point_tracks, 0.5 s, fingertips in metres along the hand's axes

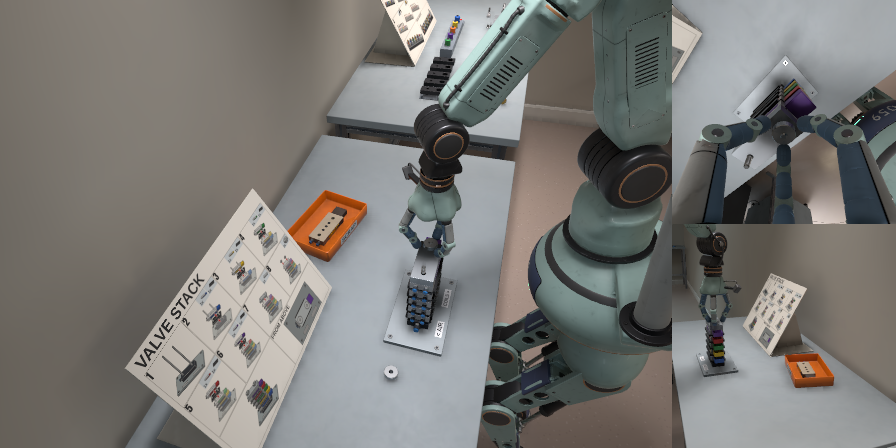R 186 36 977, 7 72 69, 100 -1 -9, 35, tips 0 -26 147, 22 13 147, -22 12 146. Base. Camera 887, -6 -73 -68
0: (434.2, 194.5, 0.895)
1: (415.8, 241.2, 0.980)
2: (444.2, 241.1, 0.975)
3 thumb: (0.000, -0.026, 0.147)
4 index: (0.022, 0.013, 0.147)
5 middle: (-0.022, 0.012, 0.146)
base: (0.000, 0.000, 0.000)

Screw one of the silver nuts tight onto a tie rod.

0: (434.3, 194.4, 0.895)
1: (418.4, 241.3, 0.979)
2: (441.6, 241.1, 0.975)
3 thumb: (0.000, -0.021, 0.147)
4 index: (0.017, 0.010, 0.147)
5 middle: (-0.018, 0.010, 0.146)
